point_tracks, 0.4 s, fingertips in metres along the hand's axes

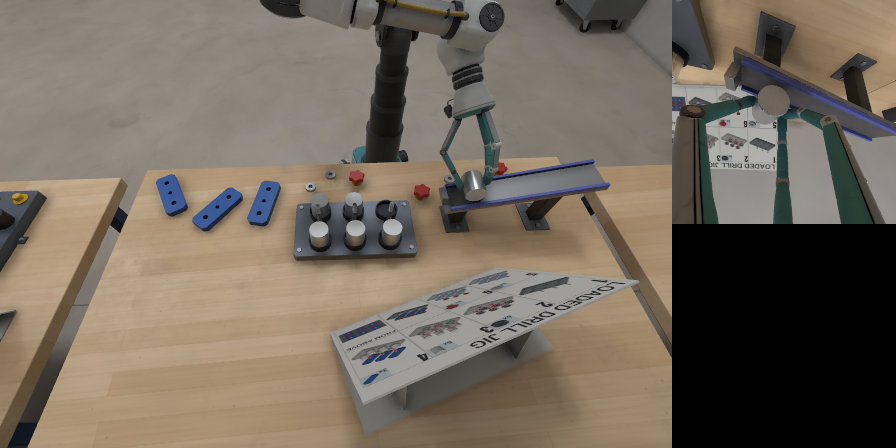R 335 -99 678, 27 95 17, 93 -21 -31, 27, tips 0 -53 199, 4 -1 200, -3 -2 199. Base. Camera 679, -3 -54 -84
0: (475.3, 124.4, 0.657)
1: (474.2, 181.1, 0.685)
2: (497.2, 175.7, 0.671)
3 thumb: (0.000, -0.053, 0.199)
4 index: (0.004, -0.001, 0.200)
5 middle: (-0.003, -0.002, 0.199)
base: (0.000, 0.000, 0.000)

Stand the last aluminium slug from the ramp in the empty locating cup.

0: (476.3, 115.1, 0.638)
1: (467.3, 175.8, 0.670)
2: (507.0, 166.3, 0.646)
3 thumb: (0.000, -0.027, 0.195)
4 index: (-0.036, -0.020, 0.177)
5 middle: (0.035, -0.020, 0.177)
